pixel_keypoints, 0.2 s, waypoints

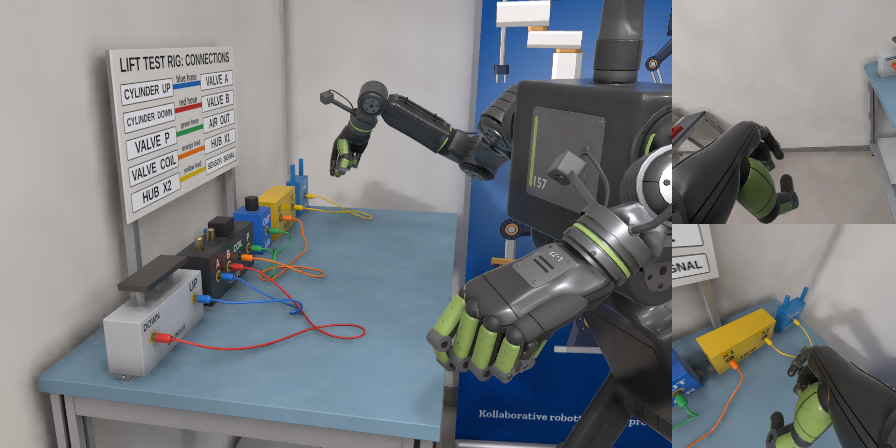R -4 -116 1521, -27 96 6, -20 -12 97, 34, tips 16 13 109, 15 80 110, 6 43 74, -10 40 66, -21 39 60. L 126 133 549, -19 88 43, 94 4 33, 12, tips 17 -28 106, 17 -66 108, 7 -44 74, -10 -40 66, -21 -39 60. Base. Camera 487, 0 -96 -29

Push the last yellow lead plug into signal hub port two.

R514353483505426481497424485t500500500i500500500m500501500r500500499l500500499 L682548500657719502622722499t500501500i500500500m500500499r500500500l501500500 B500500500
